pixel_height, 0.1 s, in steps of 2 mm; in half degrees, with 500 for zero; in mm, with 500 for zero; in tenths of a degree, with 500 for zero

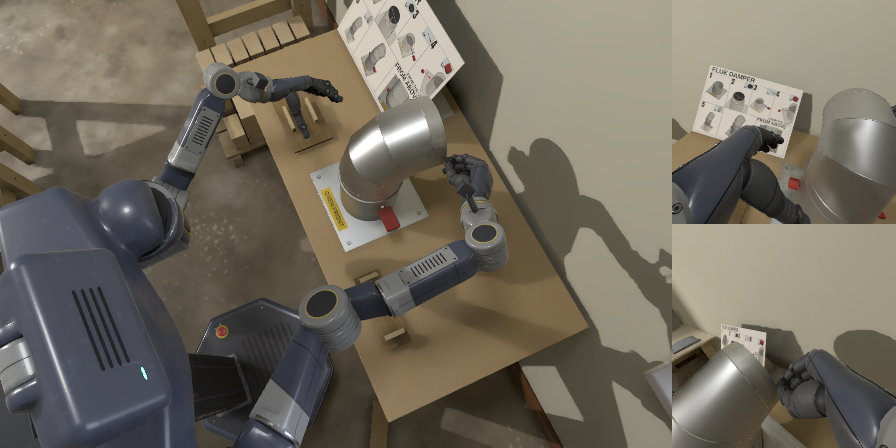R 217 890 404, -52 63 58, 73 -2 68, 0, tips 17 54 119, 20 61 126, 5 45 123, -13 50 122, -28 52 110. L -51 935 558, 60 65 -46, -62 2 -78, 96, tips 15 12 123, 21 -105 124, 4 -106 125, -13 -107 122, -28 -103 103. Base. Camera 1967, -2 95 30, 100 2 0

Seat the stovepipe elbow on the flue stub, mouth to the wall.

R445175538500499500500t502515490i500482493m500498498r500502500l500502500 L320114516t501500500i500501500m500501500r500501500l500498500 B500500500
